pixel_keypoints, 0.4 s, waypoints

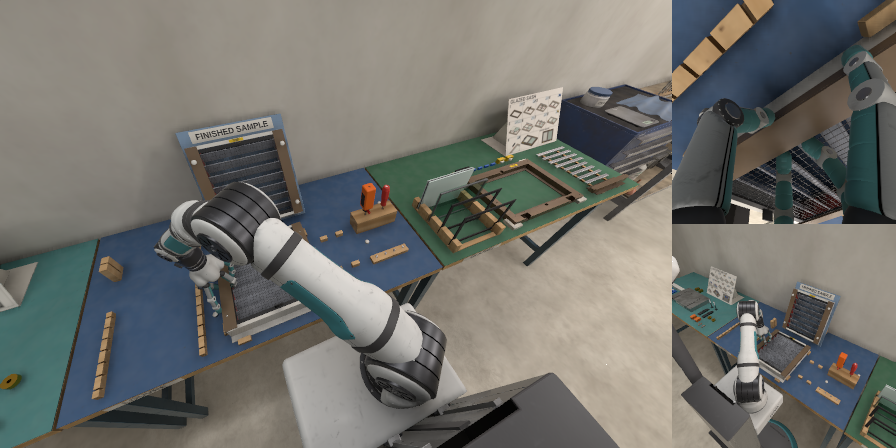R -386 203 857, 17 58 79, 91 -41 10, 42, tips 0 -29 146, 89 -31 145, 17 23 147, -17 23 147, -90 -30 145. Base. Camera 845, 0 -64 -76

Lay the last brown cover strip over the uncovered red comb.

R368563500379593500399579500t500497500i500500501m502502500r498502500l500499500 B500500500
